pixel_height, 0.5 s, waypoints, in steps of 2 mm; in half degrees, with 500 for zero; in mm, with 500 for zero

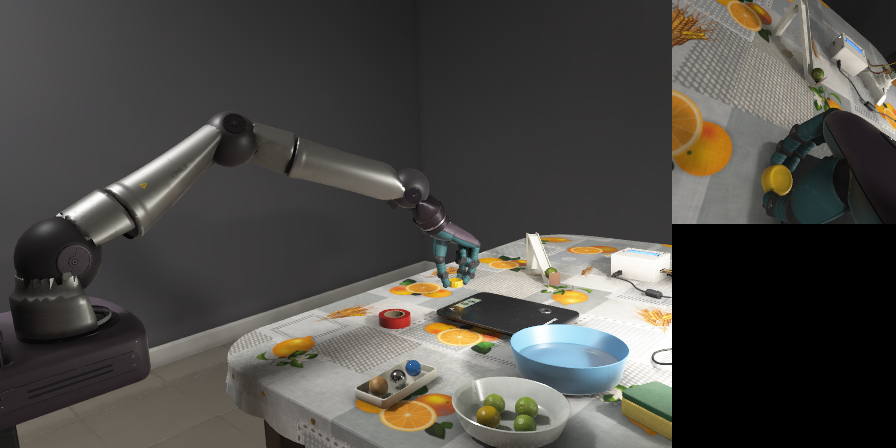R 230 348 1173, 1 100 1, 89 -1 45, 25, tips 15 24 125, 24 63 125, 7 65 125, -10 41 58, -22 41 52. Camera 1151, -1 18 98, 100 6 0

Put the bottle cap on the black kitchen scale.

R504290410500519500485t501507499i499495499m500498500r500500501l501499501
